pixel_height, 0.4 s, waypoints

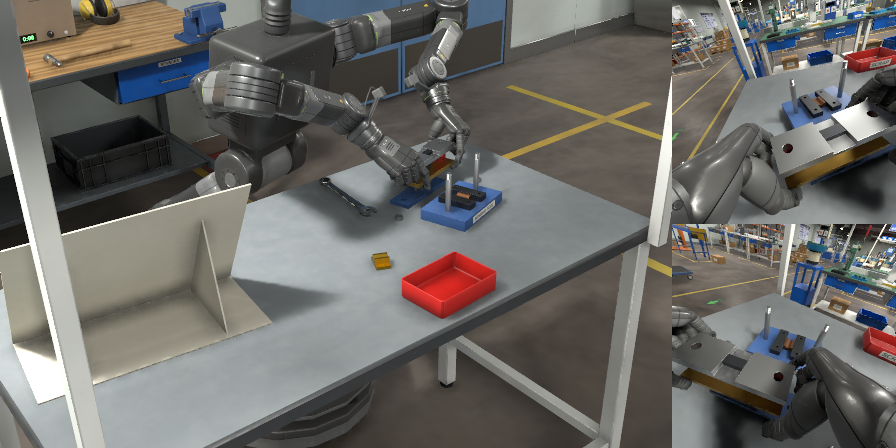R 136 859 1792, 26 90 34, 80 0 -61, 51, tips 15 1 125, 14 91 126, 6 44 68, -10 41 59, -22 40 54. L 223 870 1911, -25 91 -33, -80 0 60, 32, tips 16 -13 124, 14 -76 125, 6 -45 63, -10 -44 56, -22 -42 51. Base. Camera 909, -2 47 88, 100 4 0

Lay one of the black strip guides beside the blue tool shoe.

R412155112497500502515t500490499i501511499m500500505r500500505l501499506 L442160040500500500485t501486498i501512498m500500500r500500500l500501501 B500500500
